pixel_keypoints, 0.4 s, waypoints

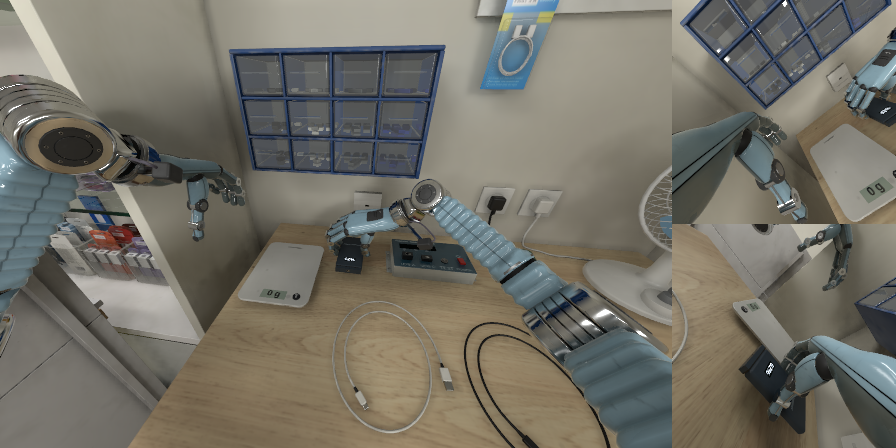R 45 73 610, 2 71 71, -99 -9 11, 66, tips 16 50 128, 24 132 127, 6 132 128, -11 127 122, -27 129 106. L -230 -20 445, 0 85 53, -15 52 -84, 108, tips 16 -23 126, 25 -155 127, 6 -155 127, -11 -156 122, -28 -156 103. Camera 433, 0 -85 -53

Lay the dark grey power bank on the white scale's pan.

R463494456482545464456541461t500515500i499486500m500491499r500496500l500500500 L365393500
